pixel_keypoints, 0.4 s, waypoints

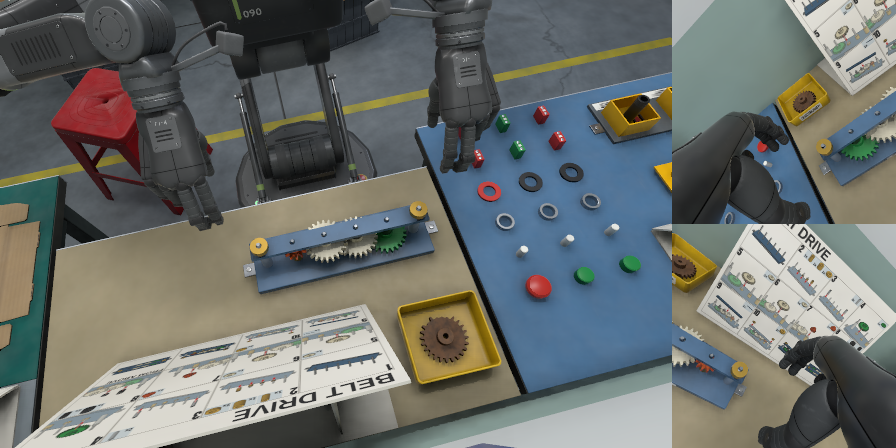R -182 -44 572, 5 45 89, 20 87 -45, 70, tips 15 4 124, 23 89 125, 7 89 125, -10 40 66, -22 39 59. L 158 -123 594, 4 46 89, -19 -87 46, 70, tips 15 -4 124, 23 -89 125, 6 -89 125, -10 -40 66, -21 -39 59. Base. Camera 673, -5 -45 -89

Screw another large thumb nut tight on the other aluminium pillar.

done
